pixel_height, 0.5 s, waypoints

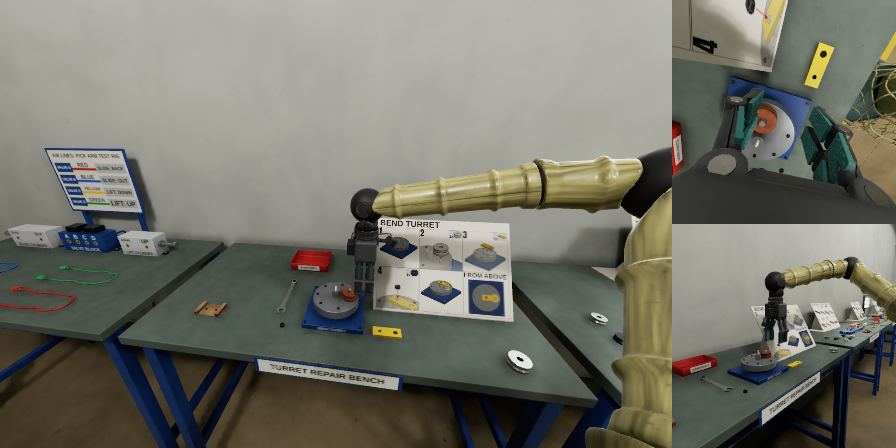R 80 397 538, 1 100 1, -13 1 -99, 62. Base. Camera 533, 0 37 93, 100 0 0

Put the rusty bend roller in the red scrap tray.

R350278122501500500500 B500500500
